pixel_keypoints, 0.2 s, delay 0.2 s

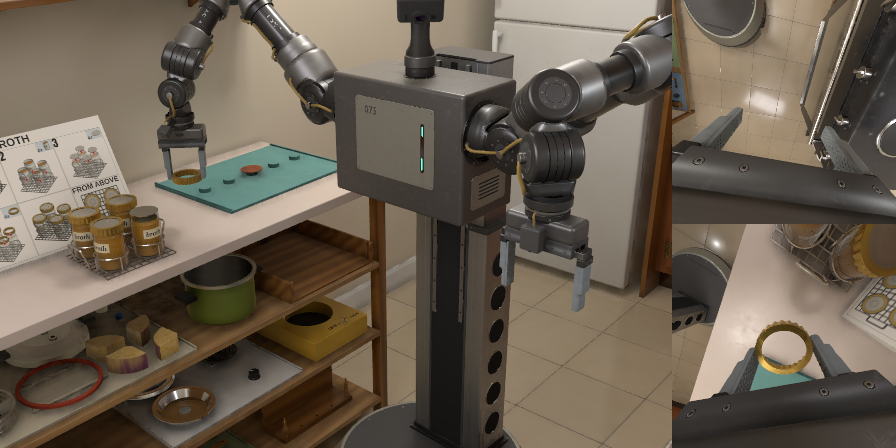R -370 -125 1998, 4 92 39, -100 3 3, 71. L 307 97 1204, 4 92 39, 70 26 -66, 110. Base. Camera 801, -4 -92 -39

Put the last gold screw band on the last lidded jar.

R315363459338432463305437456 L709484500
